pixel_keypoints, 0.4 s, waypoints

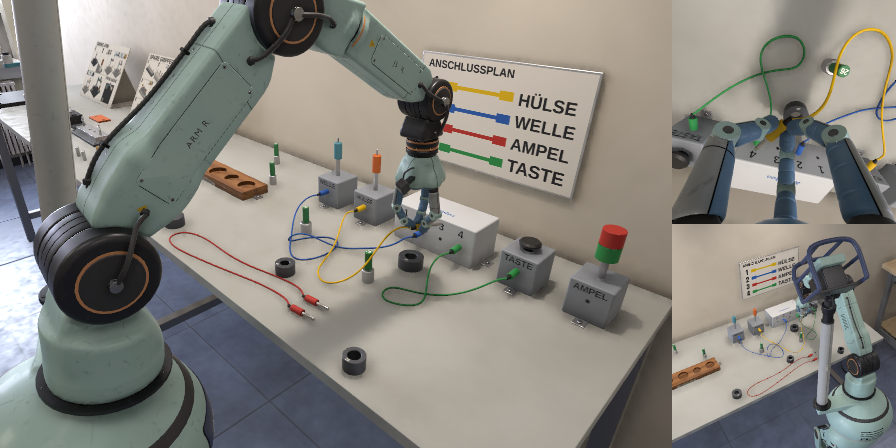R 165 0 965, 3 89 46, -51 -38 77, 7, tips 0 -16 146, 8 7 144, -4 7 142. Base. Camera 574, 0 -89 -46

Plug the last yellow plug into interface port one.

R553418591556495594548491584t500520489i480485485m516486486 B500500500
